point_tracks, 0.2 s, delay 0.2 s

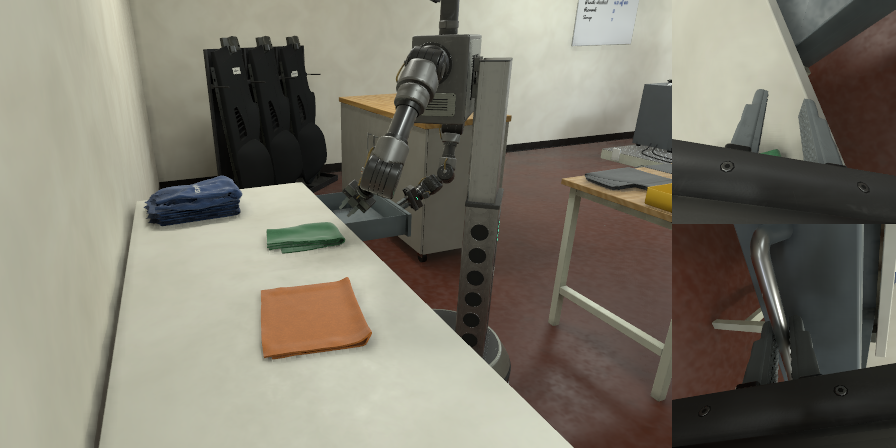R 276 -68 2171, -83 55 -9, -46 -76 -46, 12. L 38 -53 1746, -46 48 75, 71 71 -2, 30. Base. Camera 1446, -2 -93 -36
0: (416.0, 194.0, 2.182)
1: (396.2, 210.9, 2.179)
2: (393.5, 205.5, 2.164)
10: (361.6, 191.7, 1.657)
11: (350.1, 213.5, 1.746)
12: (340.6, 203.9, 1.747)
base: (0.000, 0.000, 0.000)

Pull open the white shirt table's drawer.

0: (419.1, 194.0, 2.187)
1: (399.4, 210.7, 2.183)
2: (396.9, 206.1, 2.170)
10: (361.7, 191.6, 1.657)
11: (350.2, 213.5, 1.746)
12: (340.6, 203.9, 1.747)
